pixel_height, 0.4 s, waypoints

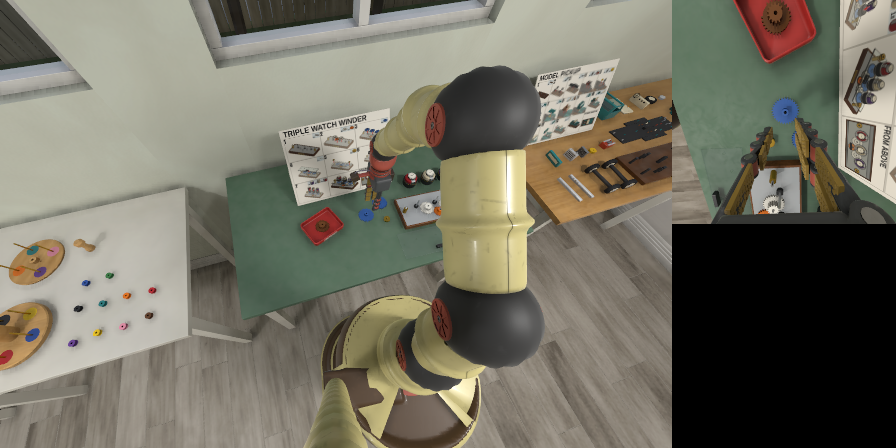R 139 782 513, 1 100 0, -24 0 97, 36. Base. Camera 886, 0 88 47, 100 0 0

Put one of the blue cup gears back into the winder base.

R366207057500500501500 B500500500
